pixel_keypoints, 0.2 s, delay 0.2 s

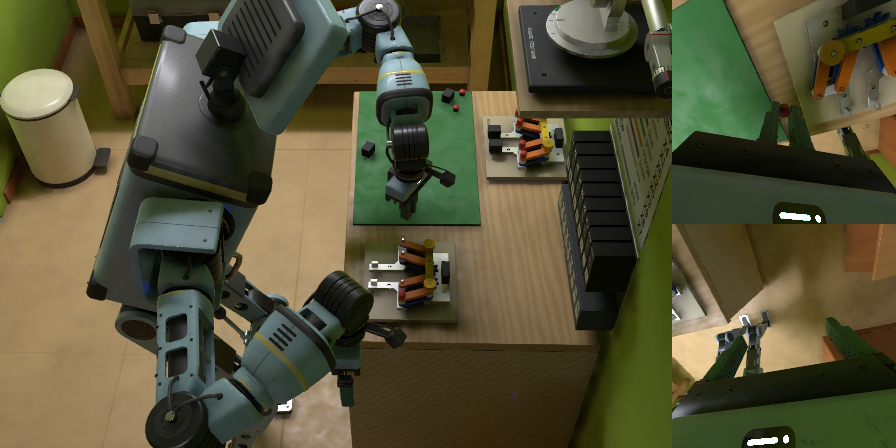R 23 252 1544, 5 64 76, -5 76 -64, 110. L 157 -29 1939, 5 64 77, -59 64 -50, 14. Base. Camera 1563, -5 -64 -76

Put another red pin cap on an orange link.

R509658500514668500510765500 L568473452564534456570526452 B500500500
